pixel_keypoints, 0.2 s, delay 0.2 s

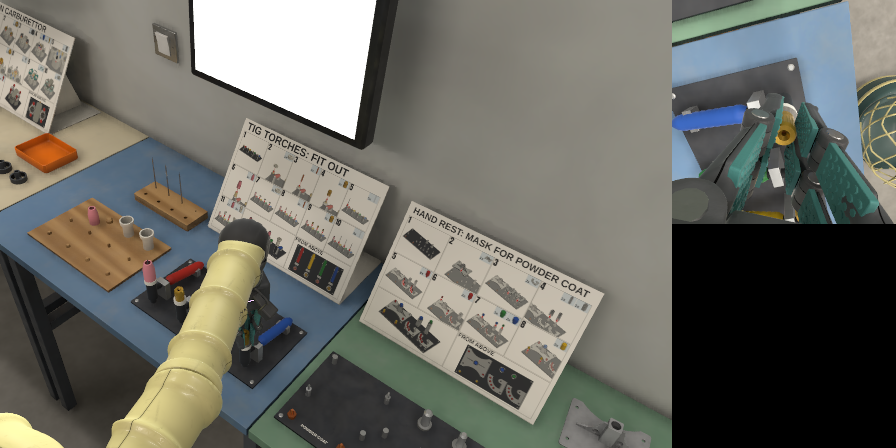R -177 210 1133, -10 76 64, -90 20 -38, 14. Base. Camera 1026, 10 -76 -64

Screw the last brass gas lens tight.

R408596500419655502397664498 B500500500
